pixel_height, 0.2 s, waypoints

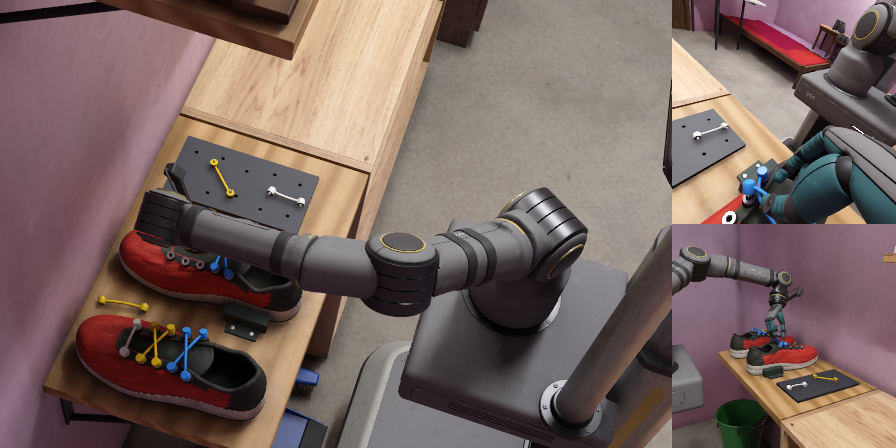R 3 1398 865, -8 92 38, 100 8 1, 7, tips 13 25 104, 13 53 105, 5 37 62. Base. Camera 1515, 9 84 54, 99 -11 0

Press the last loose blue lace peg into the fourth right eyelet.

R235235122481458512499t500500500i500500500m500500500 B500500500
